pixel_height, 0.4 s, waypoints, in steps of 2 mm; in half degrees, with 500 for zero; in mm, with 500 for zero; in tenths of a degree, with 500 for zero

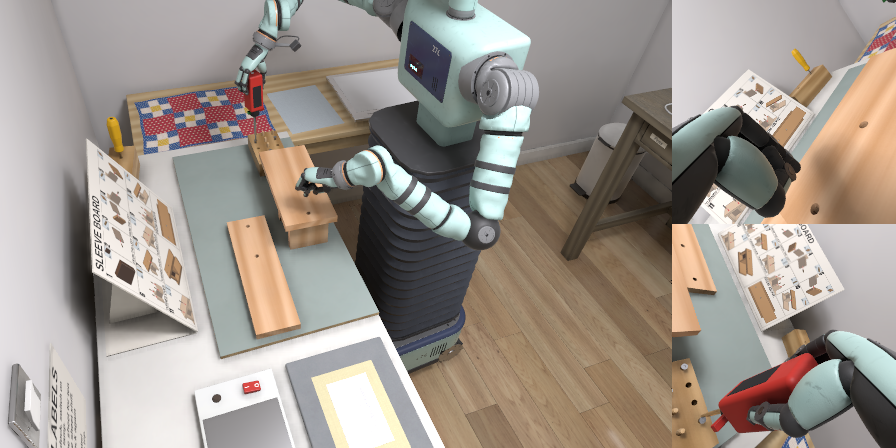R -193 763 1291, -5 100 2, -69 -2 -72, 34, tips 19 13 105, 15 61 105, 2 59 105. L -29 837 944, -32 94 14, 93 33 -13, 0, tips 18 -37 68, 14 -40 104, 5 -37 62. Base. Camera 1867, 3 70 71, 100 -5 0

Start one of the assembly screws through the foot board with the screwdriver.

R251087552499500499485t501550474i502467485m502481491 L306193515t500500500i500501500m500500500 B500500500
